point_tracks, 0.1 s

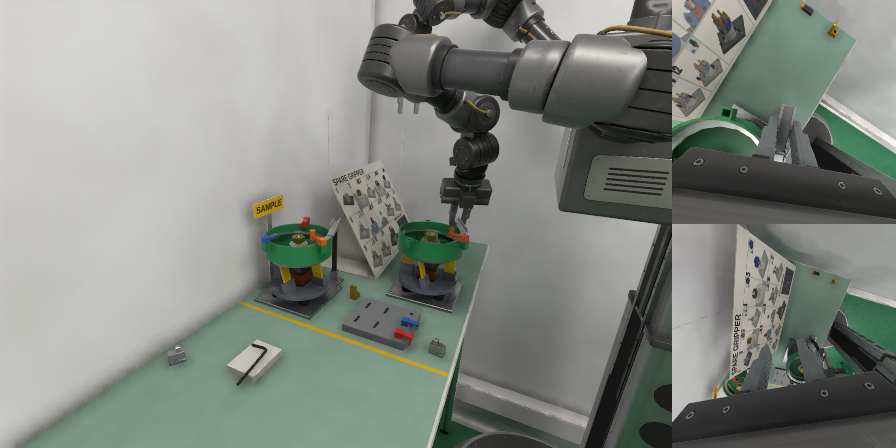R 214 -338 1007, -1 95 32, 100 1 0, 36. L 320 -8 897, 4 74 67, 99 6 -13, 18. Base. Camera 442, 1 -95 -32
0: (410.6, 64.2, 0.969)
1: (397.7, 108.5, 1.007)
2: (416.7, 108.8, 1.007)
10: (466.1, 182.4, 0.817)
11: (464.0, 220.3, 0.895)
12: (448.9, 219.4, 0.900)
base: (0.000, 0.000, 0.000)

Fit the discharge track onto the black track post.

0: (410.5, 64.2, 0.969)
1: (397.7, 108.6, 1.007)
2: (416.6, 108.8, 1.007)
10: (466.0, 182.8, 0.818)
11: (466.2, 220.8, 0.895)
12: (446.4, 219.7, 0.901)
